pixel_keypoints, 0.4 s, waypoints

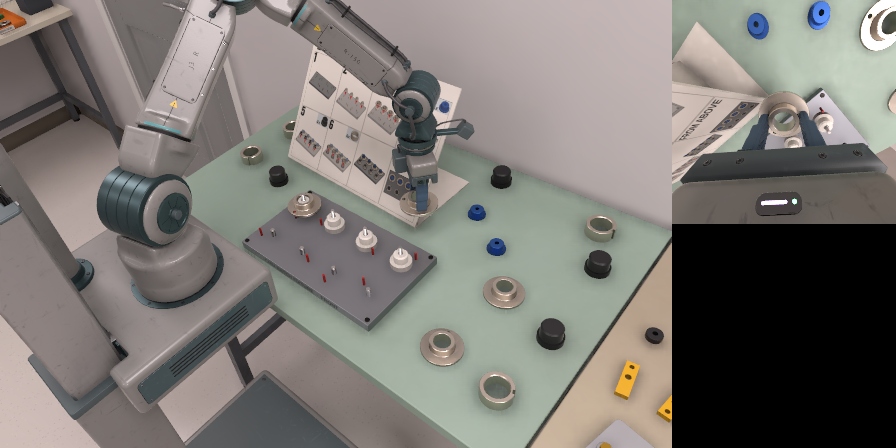R 162 -55 1107, 12 72 69, 14 68 -72, 43. Base. Camera 850, -12 -72 -68

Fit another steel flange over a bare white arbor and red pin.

R491379534496440527502464535 B500500500
